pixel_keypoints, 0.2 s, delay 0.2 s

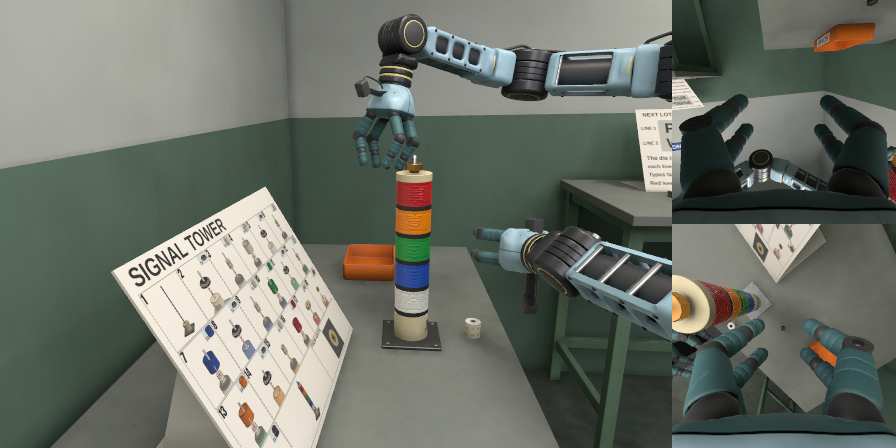R 84 -116 864, -16 98 11, -68 -19 71, 39, tips 19 -28 131, 19 27 131, -19 27 131, -19 -27 131. L 288 36 810, -2 -5 100, -100 -6 -3, 74, tips 19 45 131, 19 -45 131, -19 -44 131, -19 44 131. Base. Camera 407, -2 -97 -25

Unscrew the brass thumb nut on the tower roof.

R578234400571345397562346416t500500500i500500500m500500500r500500500 L723548477642525449691514487t500500500i500500500m500500500r500500500 B500500500
